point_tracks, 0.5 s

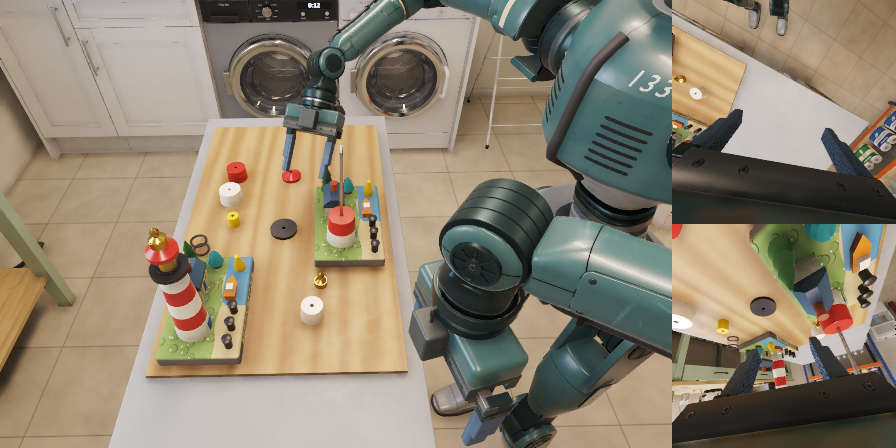R -63 -110 938, -21 97 9, 94 22 -25, 68. L 112 152 472, 1 69 72, 27 69 -67, 110. Base. Camera 1595, -1 -69 -72
0: (315.7, 108.6, 0.926)
1: (283.4, 164.0, 0.949)
2: (324.1, 172.6, 0.927)
10: (469.5, 306.2, 0.385)
11: (476.4, 438.0, 0.428)
12: (420.7, 320.0, 0.515)
base: (0.000, 0.000, 0.000)

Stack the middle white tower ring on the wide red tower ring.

0: (265.7, 102.7, 1.005)
1: (231.5, 150.5, 1.020)
2: (264.8, 160.8, 0.992)
10: (469.6, 306.1, 0.385)
11: (476.4, 437.9, 0.428)
12: (420.8, 320.0, 0.515)
